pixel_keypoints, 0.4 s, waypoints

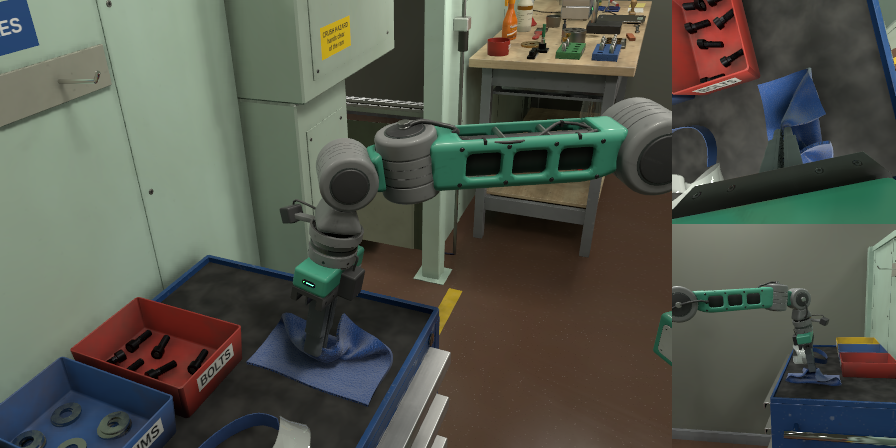R -28 169 866, -16 88 45, 46 -34 82, 4. Camera 1564, -6 -88 -48

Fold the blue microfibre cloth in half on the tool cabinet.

R489597495471707497478696493
